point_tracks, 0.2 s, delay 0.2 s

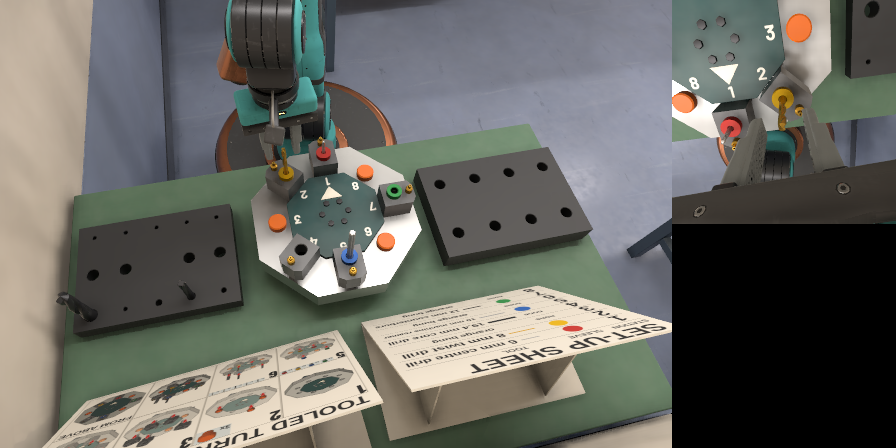R -88 -125 723, -3 47 88, -95 25 -16, 34. Camera 777, 3 -47 -88
0: (274.0, 93.2, 0.617)
1: (297.1, 143.2, 0.727)
2: (264.7, 150.5, 0.718)

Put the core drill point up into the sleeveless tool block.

0: (219.3, 104.0, 0.571)
1: (253.1, 156.0, 0.681)
2: (217.5, 163.1, 0.673)
